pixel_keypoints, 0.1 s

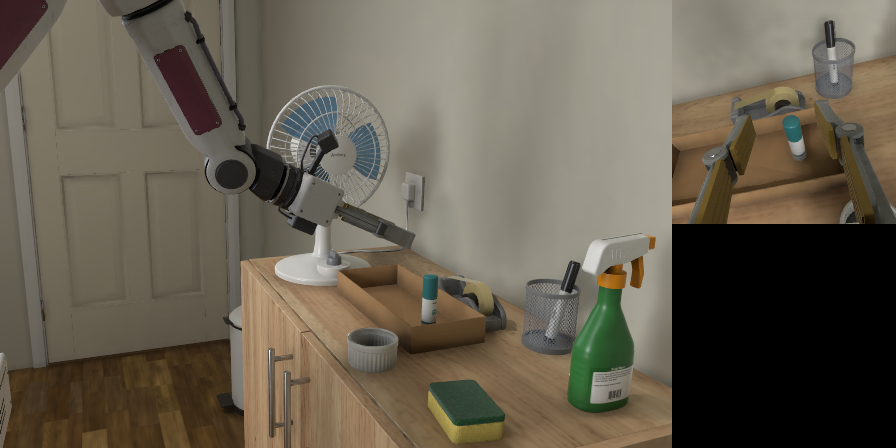R 88 13 978, 85 35 40, 34 21 -92, 60. Camera 409, 1 -97 -22

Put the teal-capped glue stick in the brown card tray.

R488464499543498499565514498
